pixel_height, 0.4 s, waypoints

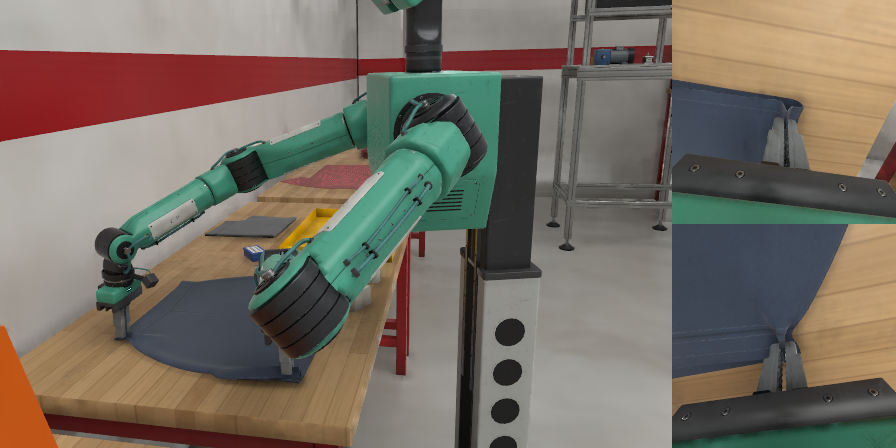R -508 583 1205, -6 100 2, -21 0 -98, 5. L -110 573 1008, 0 100 0, -22 0 -98, 3. Base. Camera 604, -1 27 96, 100 2 0

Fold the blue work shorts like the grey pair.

R124321039500499501495 L287339079499499500503 B500500500
